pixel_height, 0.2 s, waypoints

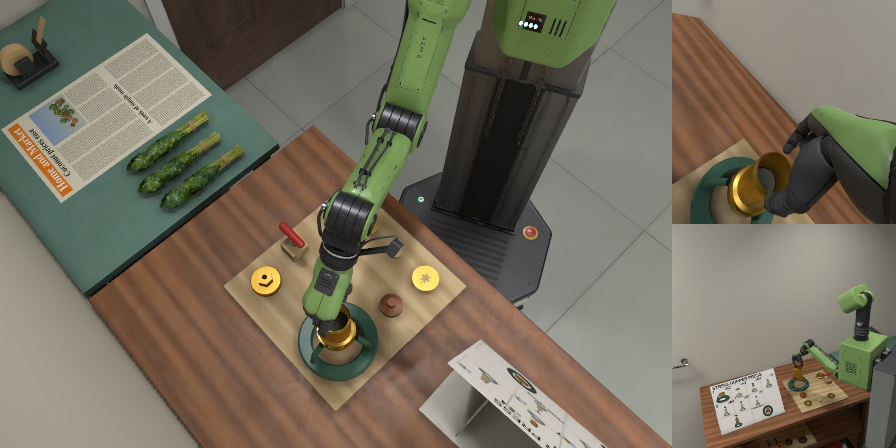R -52 1079 344, 0 100 0, -47 0 -88, 37, tips 15 11 124, 15 82 125, 6 44 73, -10 40 65. Camera 1271, -4 90 44, 100 4 0

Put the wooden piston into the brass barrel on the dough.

R333311198500499500501i500500500m500500500r500500501
